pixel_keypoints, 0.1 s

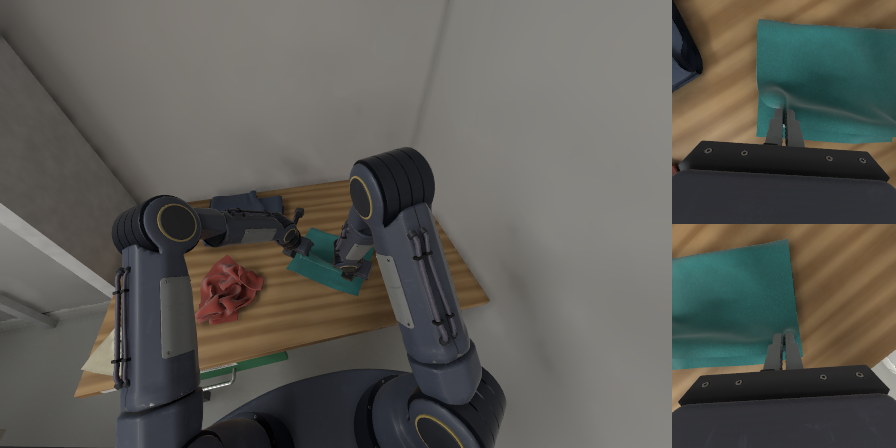R 62 156 833, 15 38 91, 91 31 -28, 4. L -117 95 887, 15 38 91, 91 31 -28, 4. Base. Head -12 48. Camera 1602, 0 -67 -74

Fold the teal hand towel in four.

R512568510511577510521582507 L454534510466550510463548507 B500500500 E500501
